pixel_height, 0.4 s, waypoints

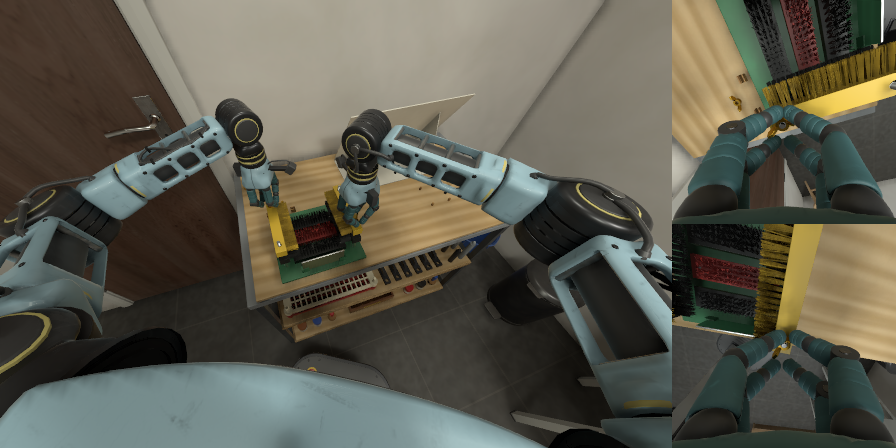R 51 442 342, 0 100 0, 86 0 51, 2, tips 19 -5 131, 19 13 131, -19 6 131, -19 -12 131. L -181 452 399, 0 100 0, -2 0 -100, 0, tips 19 6 132, 19 -8 132, -19 -10 131, -19 8 131. Base. Head 11 54. Camera 611, 0 81 58, 100 0 0

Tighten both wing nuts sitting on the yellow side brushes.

R356217159499627500498t500517489i500470483m500473482r500530482 L268200158500626500500t499480489i500529482m500527485r500474485 B500500500 E499500
